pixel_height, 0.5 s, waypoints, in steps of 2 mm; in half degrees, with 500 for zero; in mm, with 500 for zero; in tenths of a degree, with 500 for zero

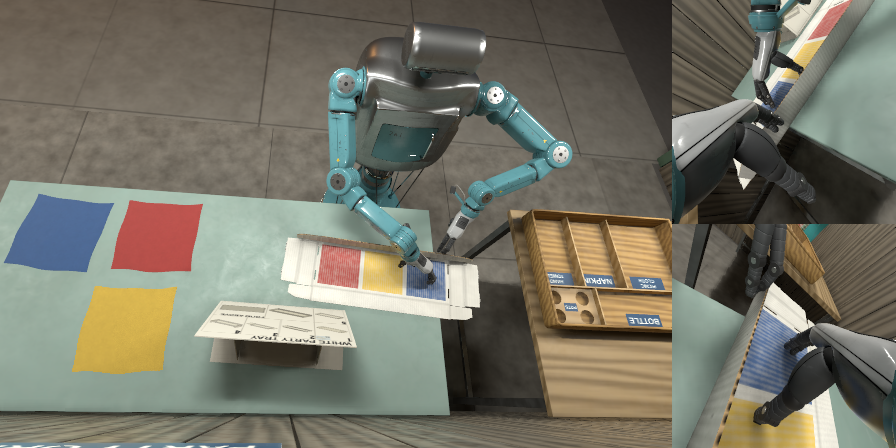R 452 1261 410, -1 100 -7, 90 -2 -43, 96, tips 15 -10 122, 21 106 124, 4 106 125. L 573 1227 541, 1 100 1, 43 -2 90, 96, tips 15 12 123, 21 -106 124, 4 -103 126. Base. Camera 2076, 11 90 42, 99 -13 0

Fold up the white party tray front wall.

R412272398504500503491t505503501i500500500m502499501 L446241428511500495500t500500500m499491498 B500500500
